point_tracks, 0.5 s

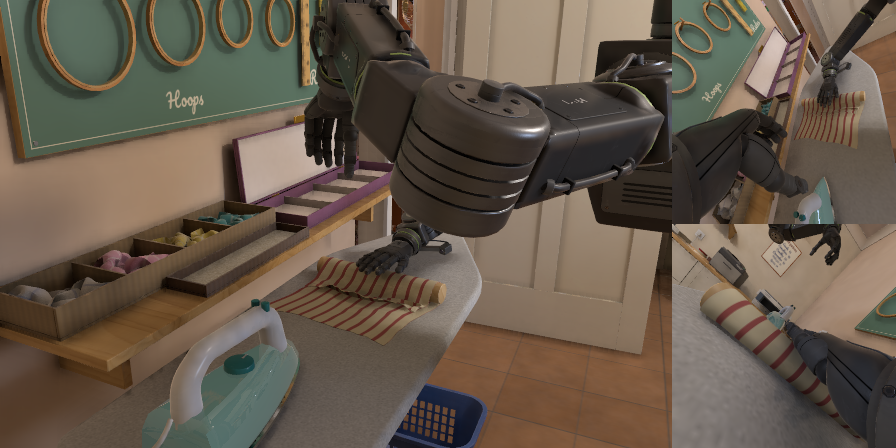R 104 136 1189, -30 93 -20, -45 -32 -83, 25, tips 46 87 62, 23 121 81, 4 129 86, -14 121 82, -34 103 71. L 8 -82 791, 0 95 30, 25 29 -92, 60, tips 13 -3 105, 18 -76 106, 3 -76 105, -11 -76 102, -24 -78 91. Base. Camera 1366, 0 -95 -30
0: (402.1, 234.3, 1.213)
1: (389.9, 291.8, 1.207)
2: (381.6, 286.8, 1.170)
3: (0.046, 0.087, 0.062)
4: (0.023, 0.121, 0.081)
5: (0.004, 0.129, 0.086)
6: (-0.014, 0.121, 0.082)
7: (-0.034, 0.103, 0.071)
10: (340.6, 71.4, 0.755)
11: (348.8, 168.5, 0.754)
12: (333.3, 157.1, 0.828)
13: (0.013, -0.003, 0.105)
14: (0.018, -0.076, 0.106)
15: (0.003, -0.076, 0.105)
16: (-0.011, -0.076, 0.102)
17: (-0.024, -0.078, 0.091)
base: (0.000, 0.000, 0.000)

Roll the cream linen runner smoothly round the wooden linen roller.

0: (402.1, 236.4, 1.215)
1: (389.9, 293.8, 1.209)
2: (381.7, 288.9, 1.172)
3: (0.047, 0.087, 0.062)
4: (0.022, 0.121, 0.082)
5: (0.004, 0.128, 0.086)
10: (340.8, 71.4, 0.755)
11: (349.0, 168.4, 0.754)
12: (333.5, 157.0, 0.828)
16: (-0.011, -0.077, 0.102)
17: (-0.023, -0.078, 0.091)
